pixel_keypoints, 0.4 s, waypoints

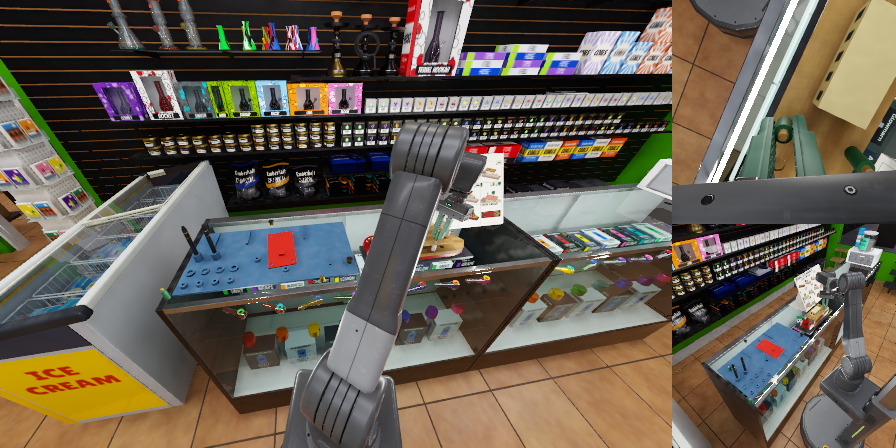R 340 31 743, -20 87 44, -63 -46 63, 13. Head 4 36. Camera 579, 0 -81 -59

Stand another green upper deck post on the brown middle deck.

R615467508606521501594511513 E501500
